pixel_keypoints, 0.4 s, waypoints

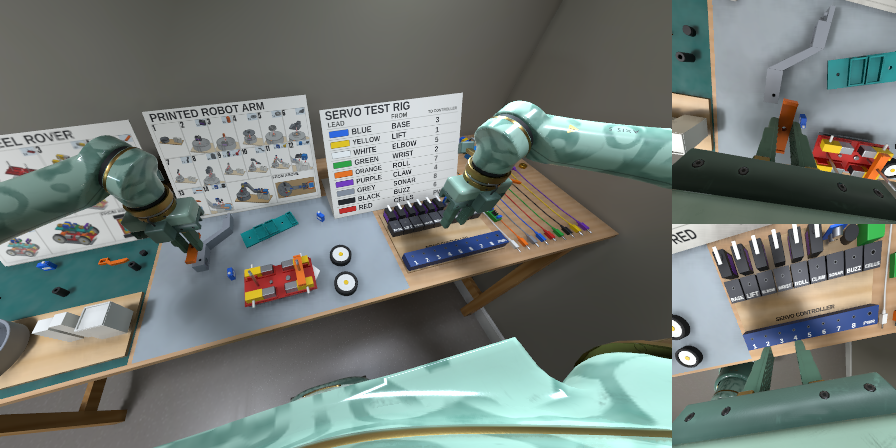R 268 -8 509, 0 62 79, 97 -21 16, 31. L -318 47 494, -1 62 79, 98 -16 14, 17. Base. Camera 535, 0 -62 -78

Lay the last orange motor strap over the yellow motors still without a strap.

R642432500606496500626490500 L386508389416558411402563411 B500500500
